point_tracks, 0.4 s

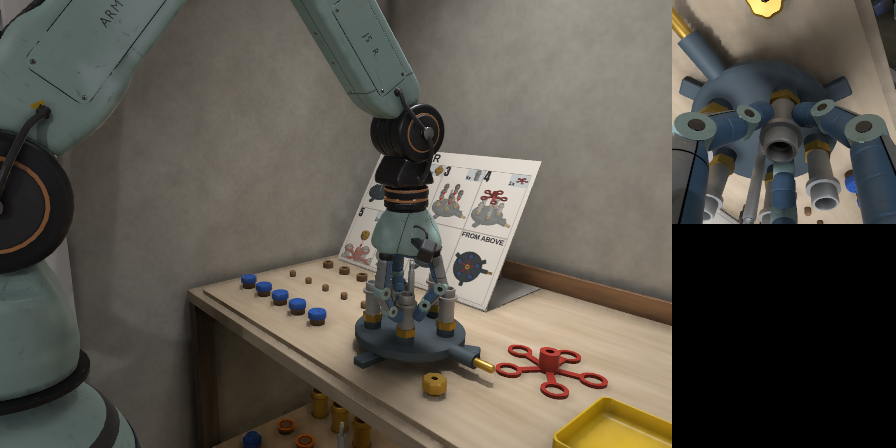R 99 122 730, 3 97 25, -93 -6 36, 18, tips 0 -18 147, 13 8 146, -15 9 147. Camera 379, 0 -97 -23
0: (405.0, 227.5, 0.700)
1: (417.6, 310.4, 0.724)
2: (391.7, 307.1, 0.737)
3: (0.000, -0.018, 0.147)
4: (0.013, 0.008, 0.146)
5: (-0.015, 0.009, 0.147)

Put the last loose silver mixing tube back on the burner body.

0: (405.3, 217.4, 0.697)
1: (426.1, 301.9, 0.716)
2: (384.1, 296.9, 0.738)
3: (0.000, -0.029, 0.147)
4: (0.024, 0.014, 0.146)
5: (-0.025, 0.014, 0.147)
